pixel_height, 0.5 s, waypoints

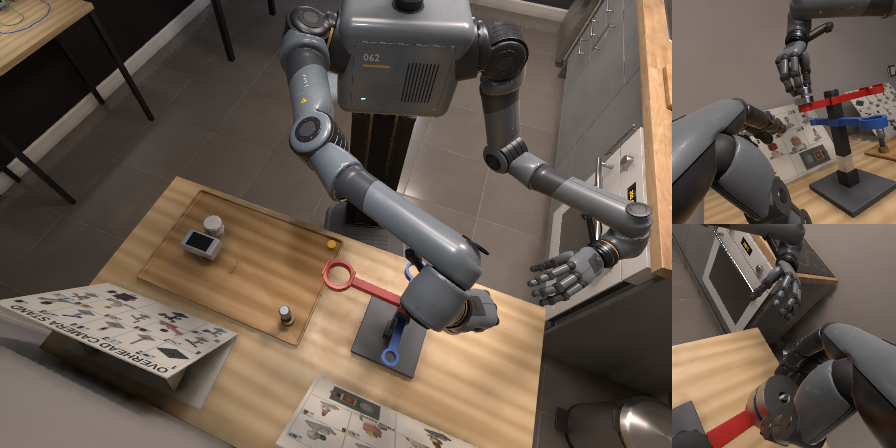R 240 671 192, 0 100 0, 99 0 14, 41, tips 17 17 124, 26 74 125, 6 74 124, -13 42 57. L 473 768 310, -74 67 -9, 47 61 64, 96, tips 17 13 122, 29 -106 123, 6 -107 125, -18 -107 121. Base. Camera 976, 1 86 51, 100 -1 0

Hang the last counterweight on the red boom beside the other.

R456316298500500500485t502529493i499485497m500486496r500499500 L535277209 B500500500
